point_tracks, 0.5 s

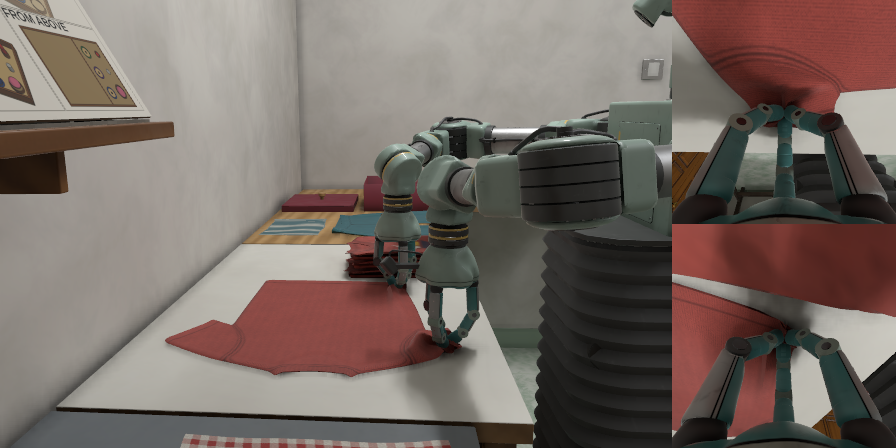R 128 119 1196, 2 98 19, 94 5 -33, 2, tips 0 -8 147, 7 5 147, -9 4 146. L 172 177 899, 1 98 19, -43 -17 89, 2, tips 0 9 146, 8 -4 147, -8 -3 146. Base. Camera 368, -2 -98 -20
0: (396.7, 223.4, 1.173)
1: (391.3, 279.4, 1.200)
2: (401.5, 280.2, 1.193)
3: (0.000, -0.008, 0.147)
4: (0.007, 0.005, 0.147)
5: (-0.009, 0.004, 0.146)
10: (446.6, 261.6, 0.876)
11: (440.8, 333.3, 0.909)
12: (449.0, 338.1, 0.890)
13: (0.000, 0.009, 0.146)
14: (0.008, -0.004, 0.147)
15: (-0.008, -0.003, 0.146)
base: (0.000, 0.000, 0.000)

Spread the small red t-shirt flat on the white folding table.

0: (401.2, 219.1, 1.169)
1: (390.9, 275.0, 1.200)
2: (411.3, 276.6, 1.185)
3: (0.000, 0.015, 0.132)
4: (-0.021, -0.013, 0.124)
5: (0.017, -0.010, 0.126)
10: (451.7, 254.5, 0.870)
11: (441.9, 324.8, 0.913)
12: (458.9, 334.0, 0.874)
13: (0.000, -0.014, 0.132)
14: (-0.021, 0.012, 0.123)
15: (0.018, 0.010, 0.125)
